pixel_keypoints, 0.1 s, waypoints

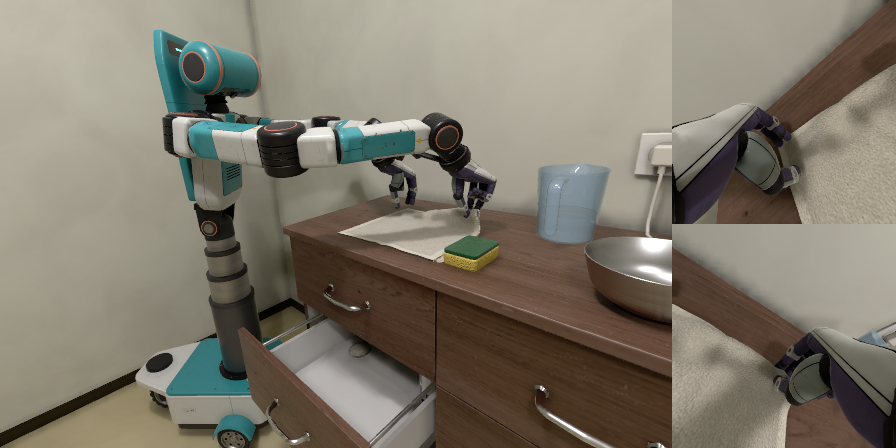R 317 -30 782, 9 95 30, 89 -22 40, 1, tips 16 41 121, 24 58 122, 6 57 122, -8 28 64, -17 31 57. L 196 -63 945, 8 95 30, -77 25 -58, 37, tips 15 -21 122, 24 -74 123, 6 -74 123, -8 -31 78, -18 -32 69. Camera 1097, -8 -95 -30

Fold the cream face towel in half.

R632405500628481502633479499t500509497i499494498m500495498r500500498l501500502 L568405507562470505577464509t500501500i499499500m500499500l500500501
